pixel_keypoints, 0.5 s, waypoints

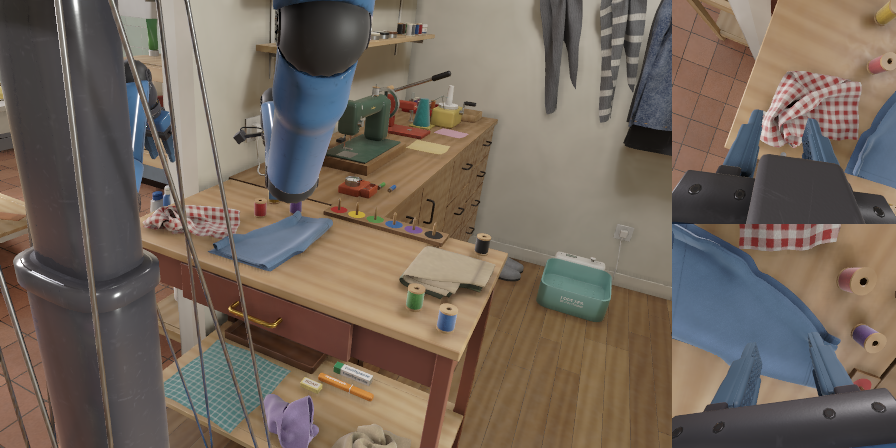R -156 -88 1294, -8 86 50, -11 -50 86, 50. L -437 -178 1292, 6 66 75, 96 18 -23, 44. Base. Camera 1419, 7 -91 -42

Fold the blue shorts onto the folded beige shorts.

R468367538460439531474428527 L312335495338396495317390496 B500500500
